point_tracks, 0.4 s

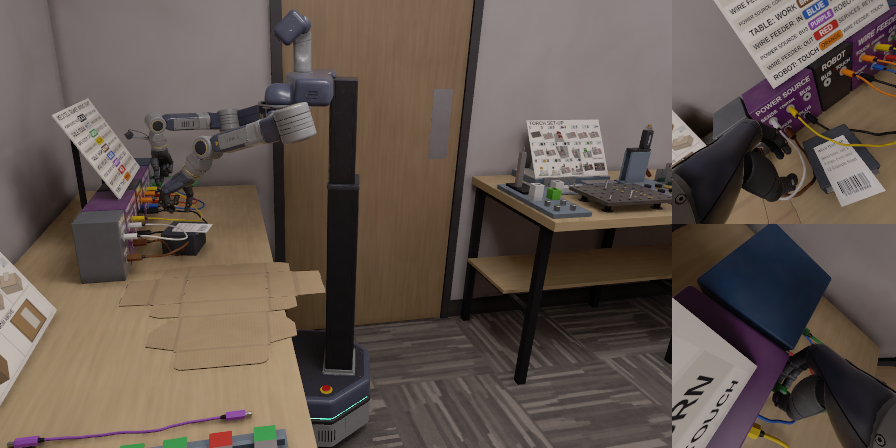R -698 -163 1961, 7 99 -8, -17 9 98, 10, tips 15 34 124, 24 58 125, 6 59 125, -10 43 56, -22 42 51. L -480 -49 1526, -3 84 53, 100 0 5, 28, tips 15 -25 124, 23 -68 125, 7 -69 126, -10 -41 66, -21 -39 59. Base. Camera 667, 2 -94 -35
0: (156.4, 151.6, 1.970)
1: (156.9, 181.0, 1.947)
2: (158.3, 182.2, 1.976)
3: (0.015, 0.034, 0.124)
4: (0.024, 0.058, 0.125)
5: (0.006, 0.059, 0.125)
6: (-0.010, 0.043, 0.056)
7: (-0.022, 0.042, 0.051)
10: (172.7, 171.7, 1.462)
11: (186.4, 207.0, 1.527)
12: (170.4, 206.9, 1.525)
13: (0.015, -0.025, 0.124)
14: (0.023, -0.068, 0.125)
15: (0.007, -0.069, 0.126)
16: (-0.010, -0.041, 0.066)
17: (-0.021, -0.039, 0.059)
base: (0.000, 0.000, 0.000)

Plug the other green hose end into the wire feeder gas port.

0: (155.0, 151.6, 1.967)
1: (155.7, 181.3, 1.948)
2: (156.6, 182.1, 1.968)
3: (0.018, 0.062, 0.112)
4: (0.021, 0.044, 0.120)
5: (0.005, 0.045, 0.119)
7: (-0.022, 0.042, 0.050)
10: (172.5, 171.8, 1.462)
11: (186.3, 207.1, 1.527)
12: (170.3, 207.0, 1.525)
13: (0.015, -0.025, 0.125)
14: (0.023, -0.067, 0.125)
17: (-0.022, -0.039, 0.059)
